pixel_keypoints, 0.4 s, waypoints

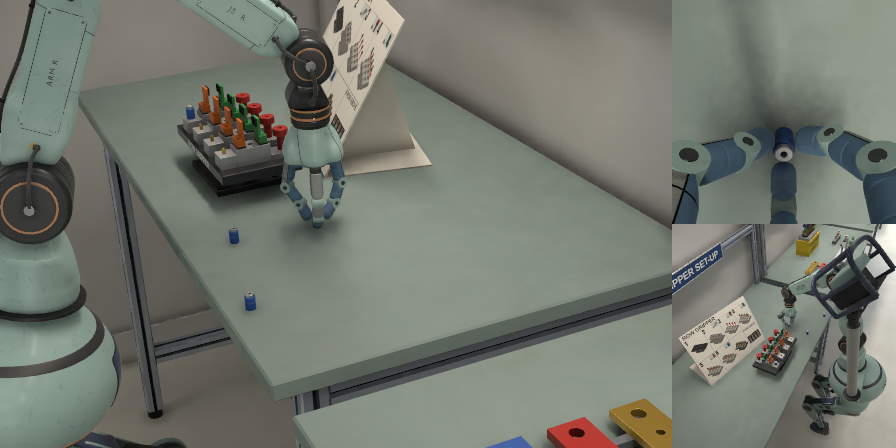R -30 -18 1661, 5 90 43, 91 13 -39, 18, tips 0 -16 147, 15 9 147, -16 9 147. Base. Camera 724, -6 -90 -43

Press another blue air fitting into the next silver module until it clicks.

R475384503470487502489492503t500501499i498498500m503498500 B500500500
